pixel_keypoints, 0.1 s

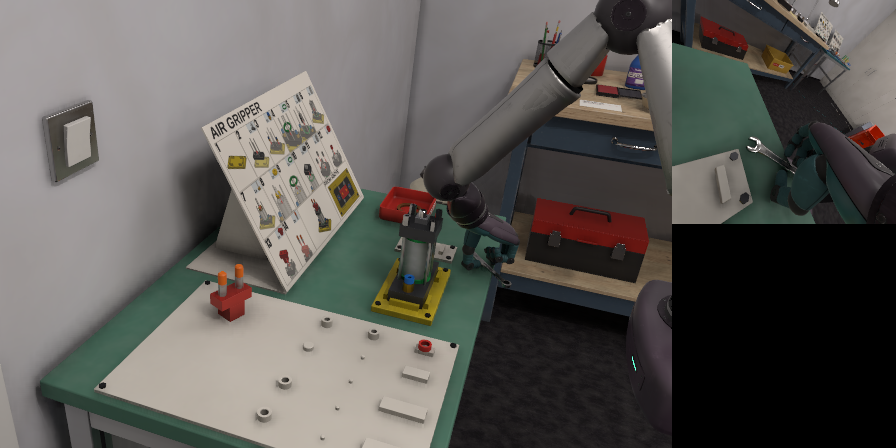R 277 82 1187, -2 88 47, 93 -16 33, 11, tips 17 28 106, 17 65 107, 7 43 74, -10 40 66, -22 39 59. Base. Camera 588, 6 -89 -46

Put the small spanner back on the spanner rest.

R655479500639568500655562501t500501500i500500500m500500500r500500501l500501500 B500500500
